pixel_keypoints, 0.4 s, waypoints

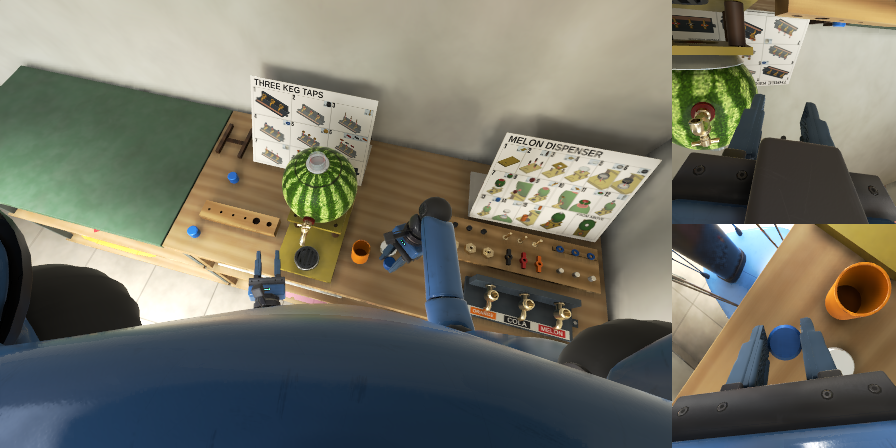R 155 111 885, -38 63 68, -52 -75 40, 35. L -195 92 869, -10 -85 51, -99 2 -16, 40. Base. Camera 962, 0 -41 -91

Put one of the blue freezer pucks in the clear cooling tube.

R563462382540506416537483413 L431607500 B500500500
